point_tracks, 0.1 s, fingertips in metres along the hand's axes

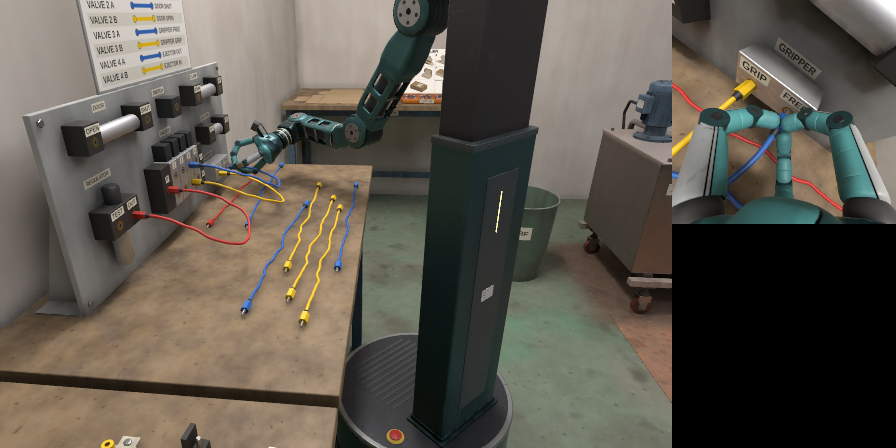R -310 -178 1392, -89 46 3, -15 -36 92, 8, tips 0 -15 137, 5 3 137, -15 9 138. Base. Camera 1290, -2 -91 -42
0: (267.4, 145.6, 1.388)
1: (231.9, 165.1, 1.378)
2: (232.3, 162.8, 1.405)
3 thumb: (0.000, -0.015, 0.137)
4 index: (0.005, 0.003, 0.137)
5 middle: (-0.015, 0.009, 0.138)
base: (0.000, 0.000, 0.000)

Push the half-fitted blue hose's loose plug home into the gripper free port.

0: (267.0, 145.6, 1.388)
1: (231.5, 164.7, 1.383)
2: (231.9, 163.1, 1.401)
3 thumb: (0.000, -0.004, 0.129)
4 index: (0.000, 0.000, 0.135)
5 middle: (-0.003, -0.003, 0.127)
